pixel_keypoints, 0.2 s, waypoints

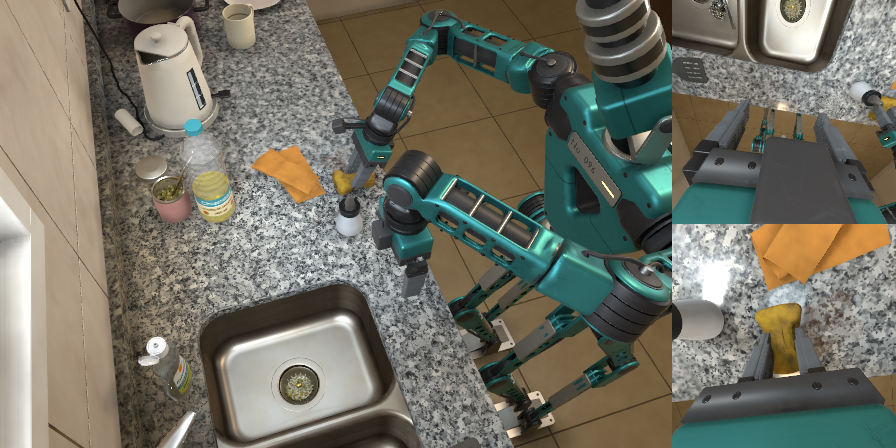R 44 -109 1303, -33 62 71, -29 -78 55, 32. L 101 62 924, 1 57 82, -29 -78 55, 94. Camera 1929, -1 -57 -82

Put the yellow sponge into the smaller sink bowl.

R530369503514437504508416502 L568491500550514500575601500
